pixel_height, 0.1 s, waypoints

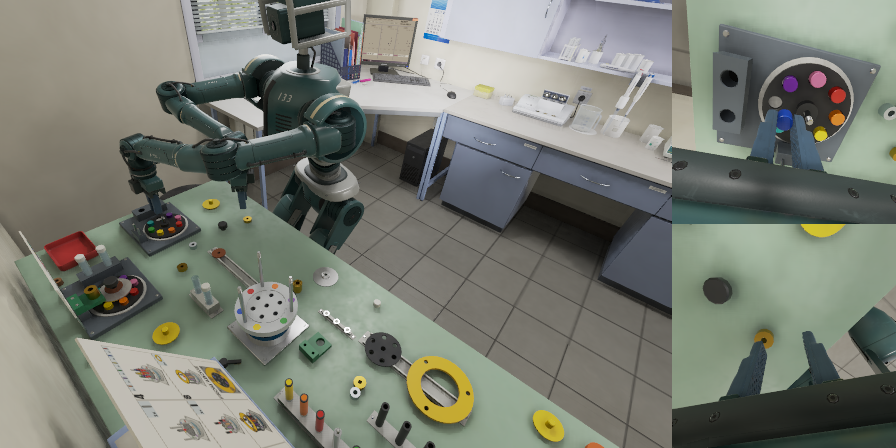R -265 672 914, 1 100 0, -15 0 99, 42. L -519 663 839, -1 100 -1, 75 0 -66, 17. Base. Camera 739, 4 63 77, 100 -7 0

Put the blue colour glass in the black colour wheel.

R242200067 L155210058500500501494 B500500500
